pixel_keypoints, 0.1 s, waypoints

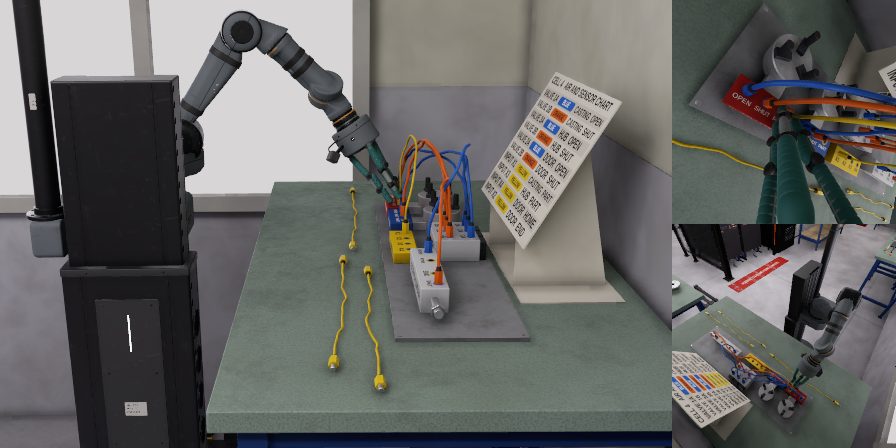R 140 -72 2011, 56 82 14, 82 -51 -28, 20. Base. Camera 1444, -1 -96 -29

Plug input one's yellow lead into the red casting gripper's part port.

R529392501548461500565445499 B500500500
